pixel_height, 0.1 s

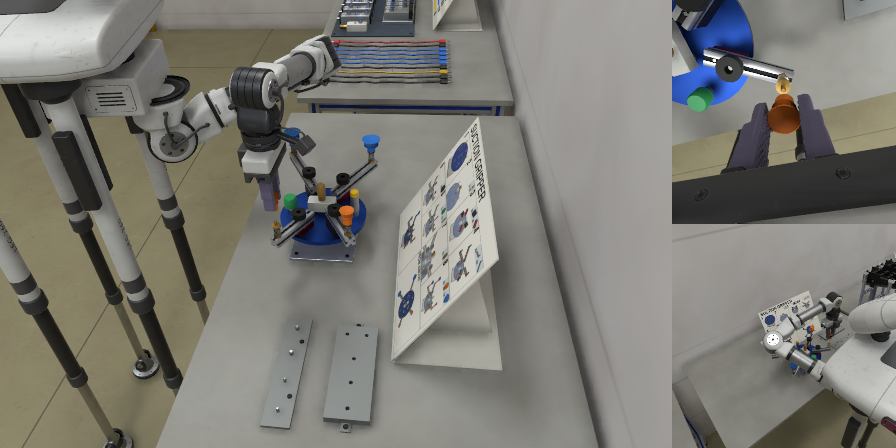R -153 613 828, 0 100 0, -18 0 -98, 26. Base. Camera 820, -3 63 77, 100 5 0

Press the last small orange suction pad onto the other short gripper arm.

R272200200500501501475 B500500500
